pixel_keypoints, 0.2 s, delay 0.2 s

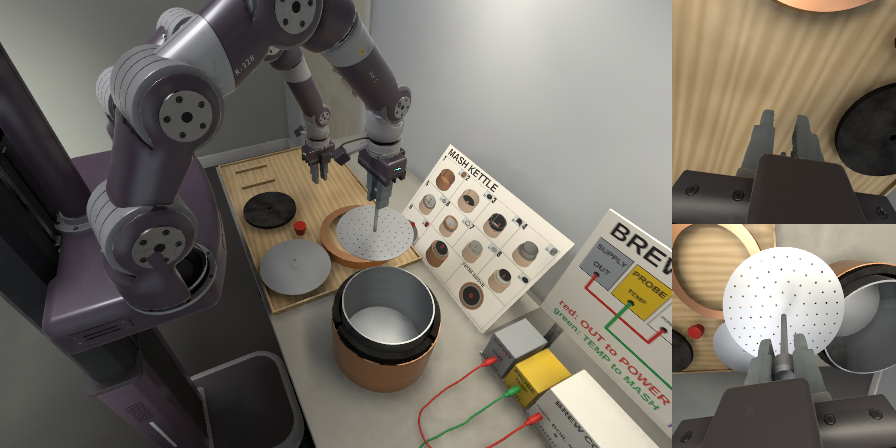R 90 -55 781, 0 71 71, 53 60 -60, 21. L -54 -152 1183, 0 72 69, -83 39 -40, 22. Base. Camera 819, 0 -72 -70

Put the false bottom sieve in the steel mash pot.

R558433372547500384556515388 L481382500477432500488426500
